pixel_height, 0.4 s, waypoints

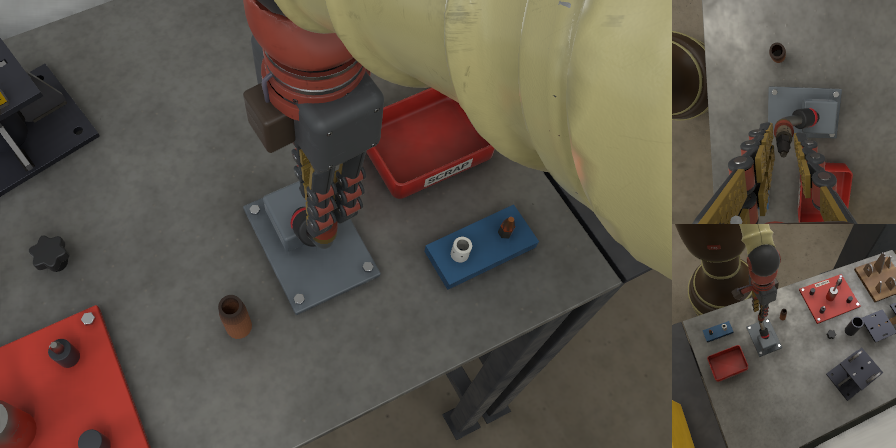R -19 542 290, -1 100 0, -51 0 86, 22. Camera 714, -1 90 44, 100 1 0

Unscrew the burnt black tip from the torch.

R321195173499602500500
